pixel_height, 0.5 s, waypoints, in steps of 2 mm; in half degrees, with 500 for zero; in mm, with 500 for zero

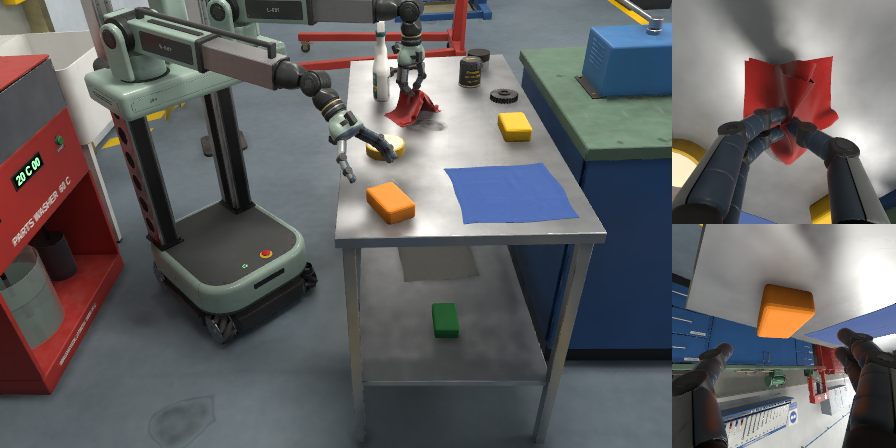R 42 659 1184, 51 67 -54, 73 0 68, 116, tips 0 -67 145, 12 66 147, -12 66 147. L 191 668 1660, 1 100 0, 84 -1 54, 0, tips 0 10 145, 12 -4 146, -12 -4 146. Camera 1553, -4 57 82, 100 6 0

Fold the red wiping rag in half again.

R370165447500500500501t500500500i500501500m500501500 L423065475505500492500t500492497i500507497m500507497
